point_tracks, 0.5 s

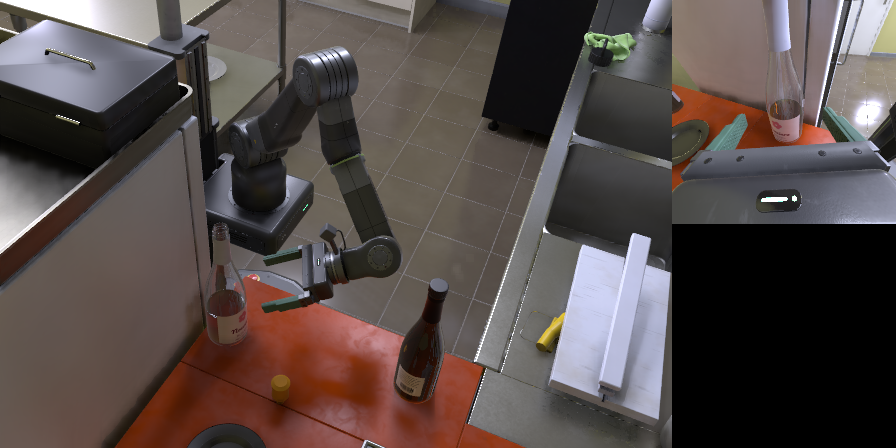R -128 114 1276, -96 24 15, -5 -68 73, 110. Camera 1106, 7 -73 -68
0: (328.2, 267.9, 1.258)
1: (268.0, 308.1, 1.229)
2: (269.4, 257.7, 1.324)

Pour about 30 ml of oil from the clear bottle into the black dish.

0: (305.1, 278.0, 1.275)
1: (245.2, 318.1, 1.245)
2: (248.0, 267.8, 1.340)
